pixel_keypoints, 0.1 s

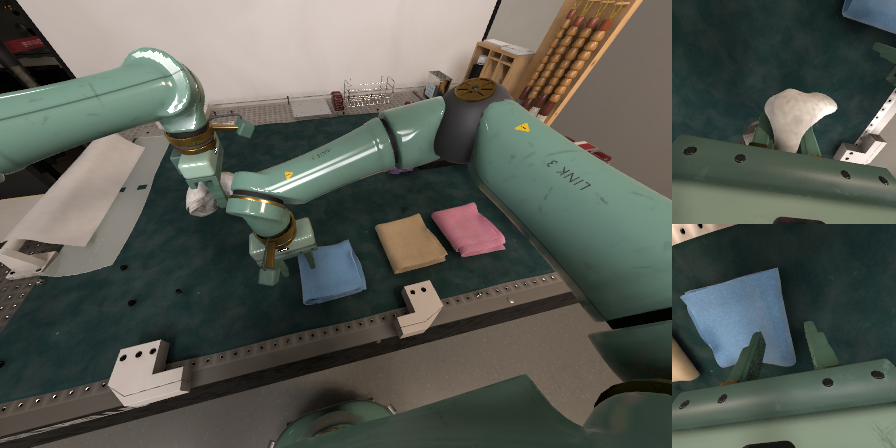R -82 91 484, 14 61 78, -96 28 -5, 48. L -236 -56 472, 0 64 77, 25 74 -62, 18. Base. Camera 1289, 0 -65 -76

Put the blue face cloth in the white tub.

R445515506 L361382500387466504388451496 B500500500
